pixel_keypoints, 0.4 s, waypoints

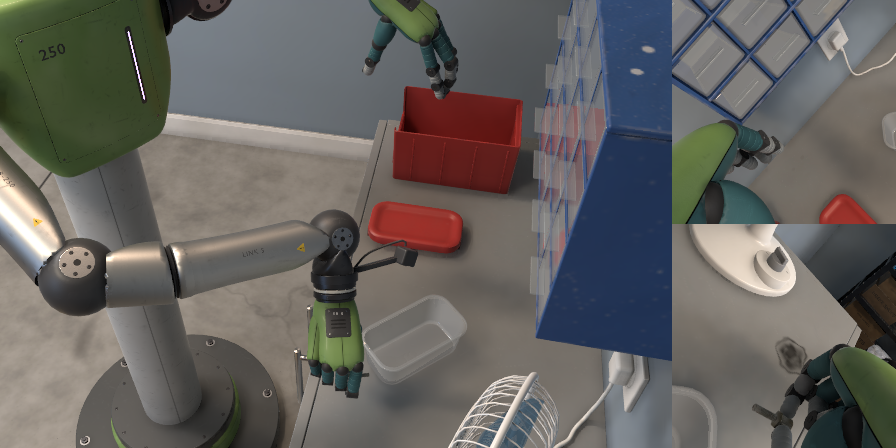R 16 229 1034, -1 73 69, 6 69 -72, 0, tips 18 35 107, 19 56 107, 6 45 64, -10 42 58, -22 41 52. L 101 -213 1040, 0 70 72, -89 -33 32, 96, tips 15 12 123, 21 -106 124, 4 -106 125, -13 -107 122, -28 -104 102. Camera 1781, 0 -70 -72

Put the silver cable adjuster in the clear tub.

R522610493516693485525709483t500504498i501496498m500500500r500500500l500500500 L573170500
